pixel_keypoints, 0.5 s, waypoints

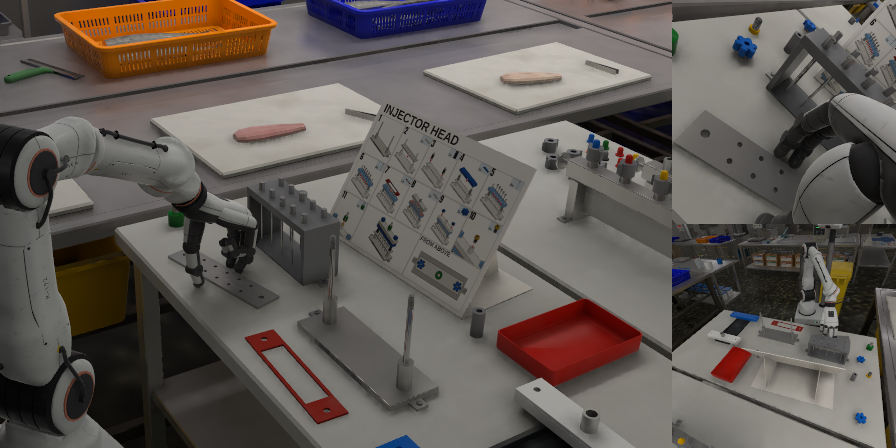R -227 86 1849, -5 89 45, 68 -30 67, 69, tips 21 22 177, 34 113 179, 9 112 178, -14 57 93, -30 55 84. Base. Camera 1811, 4 -89 -46

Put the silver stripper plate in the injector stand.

R371489491354585492387563490t500500500i499497499m500499500r500500500l500500500 B500500500
